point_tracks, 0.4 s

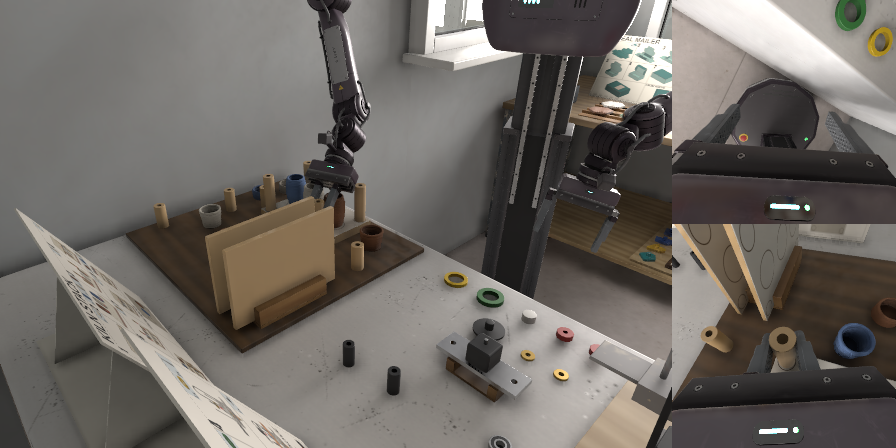R -43 -26 1108, -35 89 -28, -89 -22 41, 27. L 491 25 1036, -25 89 37, -90 -36 25, 110. Base. Camera 1322, -1 -87 -49
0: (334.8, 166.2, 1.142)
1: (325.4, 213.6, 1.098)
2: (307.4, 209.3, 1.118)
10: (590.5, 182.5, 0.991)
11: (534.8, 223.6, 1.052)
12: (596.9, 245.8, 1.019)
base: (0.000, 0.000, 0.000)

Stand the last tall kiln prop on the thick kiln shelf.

0: (334.6, 167.0, 1.143)
1: (327.6, 215.0, 1.097)
2: (305.0, 209.6, 1.121)
10: (590.6, 182.5, 0.991)
11: (534.9, 223.5, 1.052)
12: (597.0, 245.8, 1.019)
